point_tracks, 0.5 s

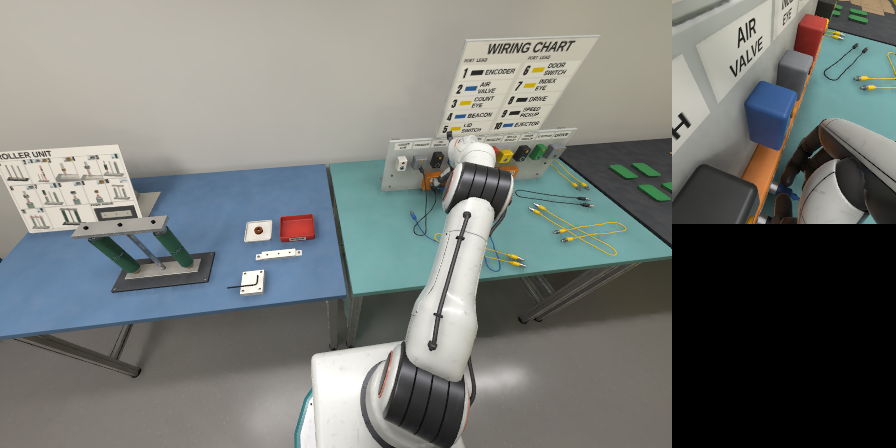R 457 -153 1074, -33 34 88, 94 12 30, 3, tips 23 49 154, 26 82 157, 9 64 89, -14 61 80, -31 59 72. Base. Head -8 49. Camera 1594, 0 -66 -75
0: (461.1, 173.5, 0.968)
1: (437.5, 187.4, 1.071)
2: (441.8, 188.3, 1.077)
3: (0.023, 0.049, 0.154)
4: (0.026, 0.082, 0.157)
5: (0.009, 0.064, 0.089)
6: (-0.014, 0.061, 0.080)
7: (-0.031, 0.059, 0.072)
base: (0.000, 0.000, 0.000)
head: (-0.135, 0.849)

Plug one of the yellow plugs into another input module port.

0: (461.2, 173.4, 0.968)
1: (436.7, 187.2, 1.069)
2: (442.7, 188.4, 1.079)
3: (0.024, 0.043, 0.155)
4: (0.024, 0.090, 0.156)
5: (0.008, 0.062, 0.104)
6: (-0.014, 0.058, 0.087)
7: (-0.030, 0.057, 0.081)
head: (-0.133, 0.849)
